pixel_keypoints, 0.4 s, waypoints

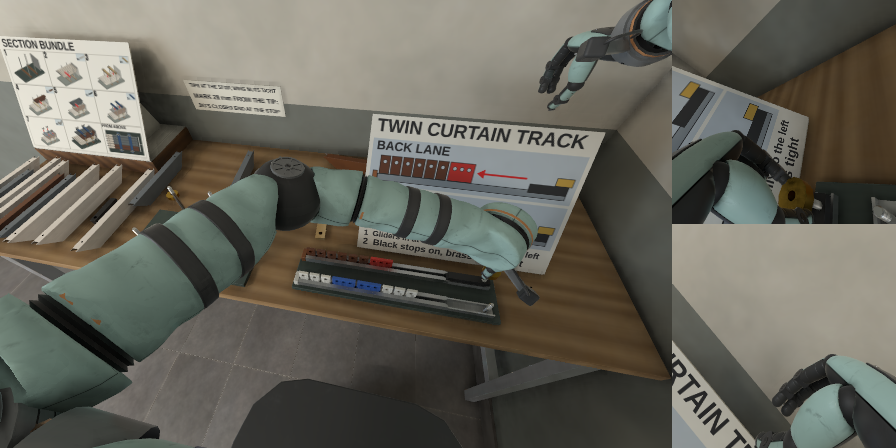R 341 -206 422, 4 45 89, 10 -89 44, 26, tips 13 20 105, 18 58 106, 4 59 105. L 309 90 524, 2 62 79, -83 45 -33, 15, tips 13 -19 105, 12 -56 106, 6 -38 52. Base. Head 12 46. Camera 549, -2 -62 -78

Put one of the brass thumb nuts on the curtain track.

R781172500716322498709290502t500500500i500500500m500500500 L684518516650573518656566509t500489498i502512497m500500500 E501500
